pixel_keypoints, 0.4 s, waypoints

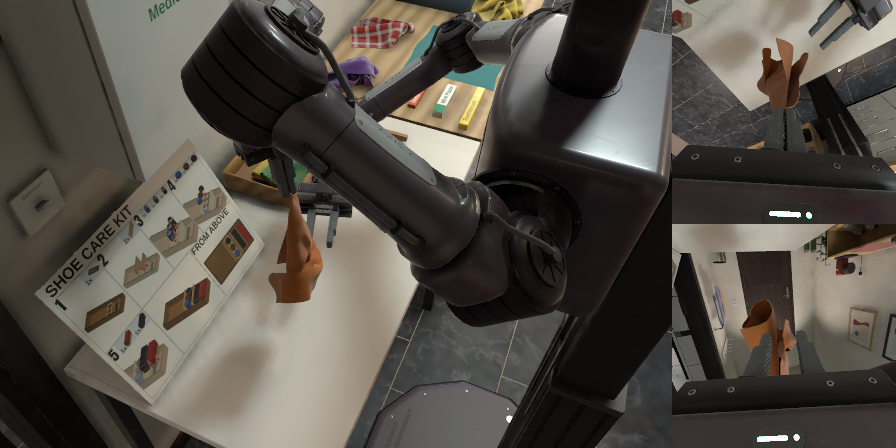R -32 29 1123, -11 80 -58, 99 8 -7, 29. L -76 -57 899, 14 77 63, 86 -41 31, 2. Base. Camera 1781, 0 -67 -74

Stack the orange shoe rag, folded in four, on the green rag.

R490454496 L433341500457438501443448499 B500500500
